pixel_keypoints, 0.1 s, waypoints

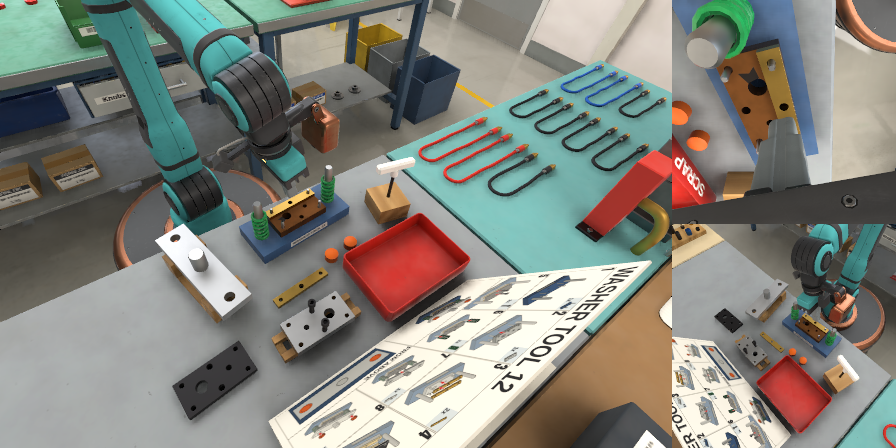R -88 -66 676, 11 51 85, -63 -62 46, 0. Camera 575, 6 -63 -77

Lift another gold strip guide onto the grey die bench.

R438383505456453504450444504
